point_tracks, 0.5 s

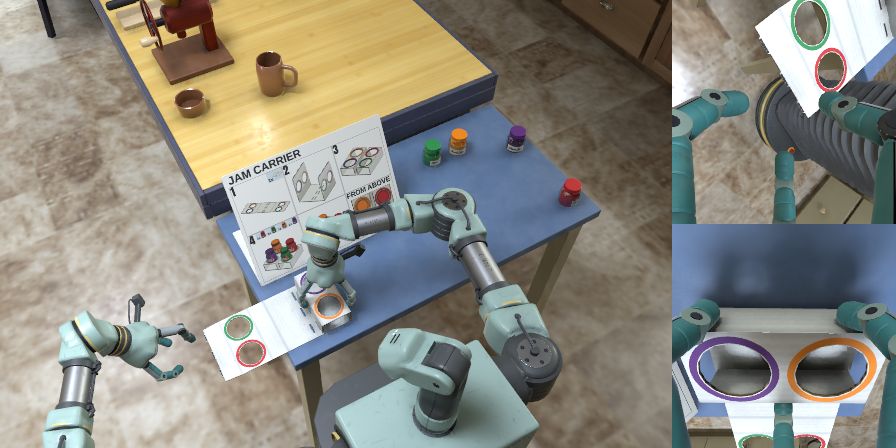R -20 164 1490, 3 61 79, -3 79 -61, 102, tips 0 -62 148, 49 25 147, -52 29 147. L -345 274 1354, 53 27 80, 70 -67 -24, 62, tips 0 39 147, 34 -19 146, -34 -19 146. Base. Camera 2143, -3 -61 -79
0: (324.3, 263.8, 1.394)
1: (327.5, 270.3, 1.527)
2: (325.8, 314.2, 1.453)
3: (0.000, -0.062, 0.148)
4: (0.049, 0.025, 0.147)
5: (-0.052, 0.029, 0.147)
10: (132.9, 342.4, 1.257)
11: (188.8, 337.0, 1.344)
12: (164.6, 360.5, 1.364)
13: (0.000, 0.039, 0.147)
14: (0.034, -0.019, 0.146)
15: (-0.034, -0.019, 0.146)
base: (0.000, 0.000, 0.000)

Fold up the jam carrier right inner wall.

0: (324.8, 253.0, 1.359)
1: (318.6, 261.0, 1.491)
2: (331.2, 305.4, 1.417)
3: (0.000, -0.056, 0.147)
4: (0.052, 0.030, 0.147)
5: (-0.052, 0.030, 0.147)
10: (132.8, 342.5, 1.257)
11: (188.8, 336.9, 1.344)
12: (164.5, 360.6, 1.364)
14: (0.034, -0.020, 0.146)
15: (-0.035, -0.020, 0.146)
